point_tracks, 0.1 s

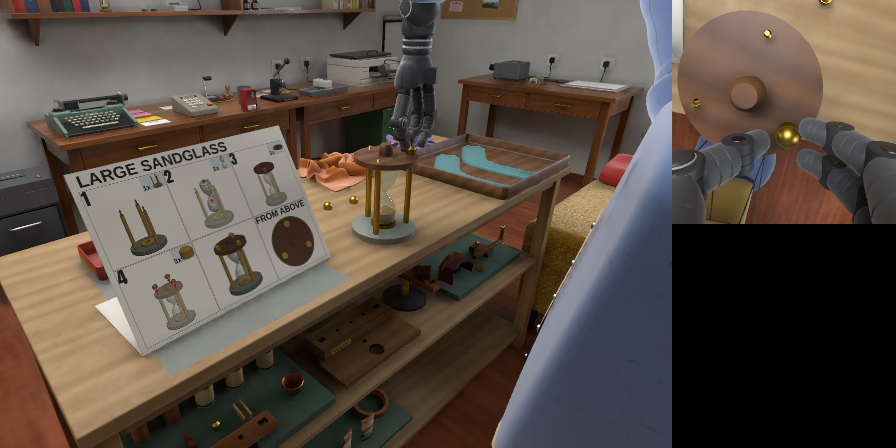R 166 -188 992, 1 90 43, 61 -35 71, 25, tips 0 -24 177, 15 23 178, -15 23 178. Base. Camera 493, -1 -90 -44
0: (413.7, 81.7, 0.940)
1: (405.0, 140.2, 0.976)
2: (414.8, 135.9, 1.008)
3: (0.000, -0.024, 0.177)
4: (0.015, 0.023, 0.178)
5: (-0.015, 0.023, 0.178)
base: (0.000, 0.000, 0.000)

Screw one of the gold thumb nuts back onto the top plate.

0: (414.2, 81.7, 0.939)
1: (409.7, 140.7, 0.971)
2: (411.3, 135.4, 1.010)
